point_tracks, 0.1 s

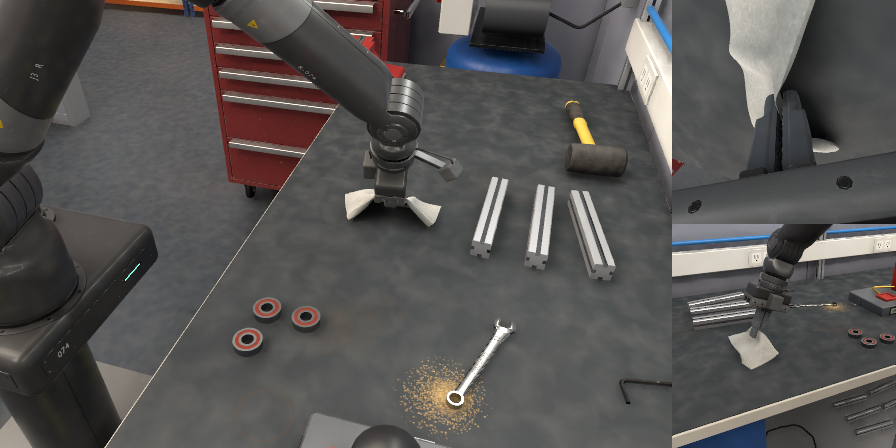R 94 -44 921, 6 48 88, -13 87 -47, 2. Camera 1416, 0 -79 -61
0: (392.2, 156.0, 0.816)
1: (390.6, 191.7, 0.927)
2: (389.5, 202.8, 0.916)

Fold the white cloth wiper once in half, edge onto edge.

0: (389.8, 182.9, 0.788)
1: (388.9, 207.3, 0.904)
2: (387.8, 218.3, 0.897)
